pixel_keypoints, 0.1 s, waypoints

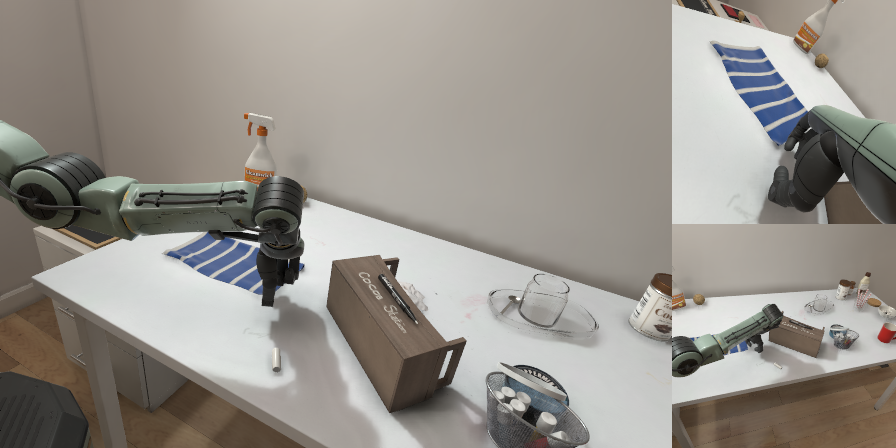R -130 146 760, -11 94 32, 0 -32 95, 16, tips 22 31 129, 23 81 131, 8 52 89, -13 49 80. Camera 510, 12 -89 -44

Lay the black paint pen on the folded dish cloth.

R443493468445585477449568483t500500500i500500500m500500500r500500500
